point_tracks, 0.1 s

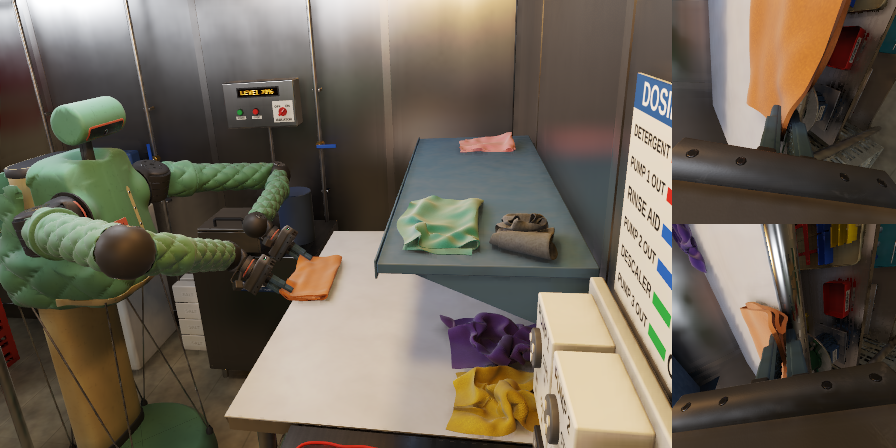R -143 199 1621, 86 51 5, -49 78 38, 8. L -96 117 1826, 84 55 -5, -47 76 44, 9. Base. Camera 1646, -8 -94 -34
0: (251.6, 269.6, 1.614)
1: (288.8, 286.6, 1.616)
2: (284.6, 293.5, 1.626)
10: (276.4, 238.4, 1.832)
11: (304.4, 261.2, 1.833)
12: (308.3, 254.9, 1.820)
base: (0.000, 0.000, 0.000)

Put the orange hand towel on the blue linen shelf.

0: (251.9, 266.3, 1.610)
1: (289.0, 283.7, 1.612)
2: (285.1, 290.1, 1.622)
10: (276.9, 235.8, 1.829)
11: (305.1, 258.4, 1.829)
12: (308.4, 253.1, 1.818)
